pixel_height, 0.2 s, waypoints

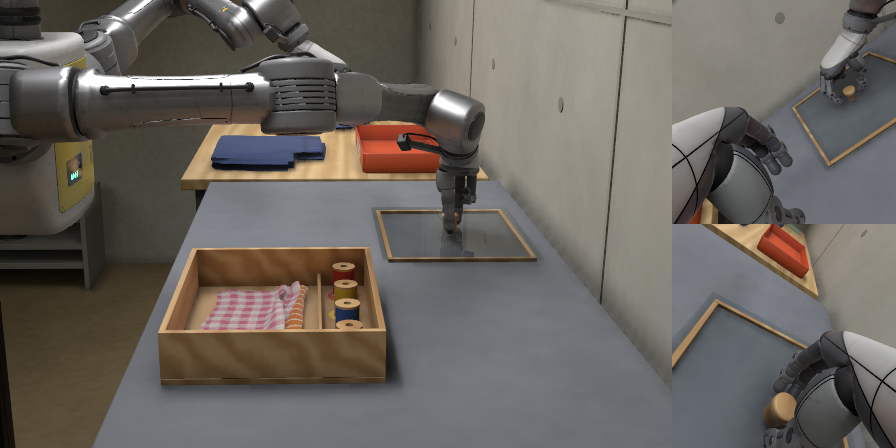R 204 451 1564, 1 100 3, 23 -3 97, 38, tips 14 24 134, 26 78 135, 7 78 135, -11 43 71. L -14 297 1738, 0 100 0, -100 0 -3, 45, tips 14 -20 134, 24 -82 135, 7 -81 135, -11 -81 131. Base. Camera 480, 0 28 96, 100 0 0

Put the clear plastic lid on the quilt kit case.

R450219028500500500491t501505500i500495500m500496500r500500500 L328116183500500500501t500500500i501499500m500500500r500500500 B500500500
